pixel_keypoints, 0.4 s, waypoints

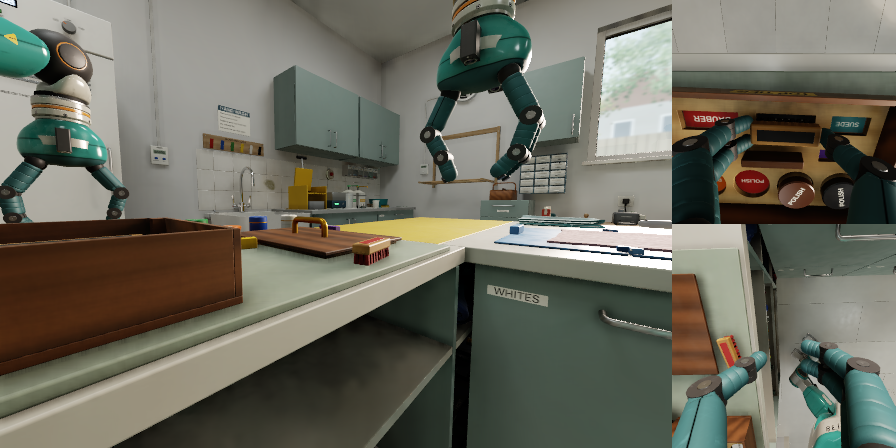R 158 -65 293, 0 100 9, 74 6 -67, 37, tips 0 -28 146, 12 26 146, -12 26 146. L -399 -1 389, -1 100 9, 72 -6 69, 69, tips 0 45 145, 12 -41 146, -12 -41 146. Base. Camera 947, 0 -100 -9

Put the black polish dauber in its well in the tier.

R642248499613415494664410505t500500500i500499500m500500500 L232384504271502490201507515t500491499i500508499m500508499 B500500500
